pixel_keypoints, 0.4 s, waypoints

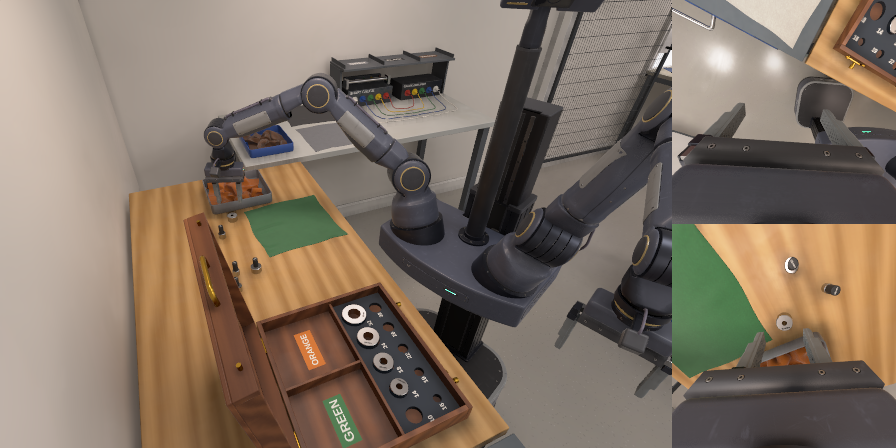R -339 -80 1243, -2 80 60, -100 3 -7, 54. L 426 225 630, -2 80 60, -70 -44 56, 110. Base. Camera 772, 2 -80 -60

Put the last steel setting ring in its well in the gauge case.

R389424519404473517385472518 L796633500 B500500500
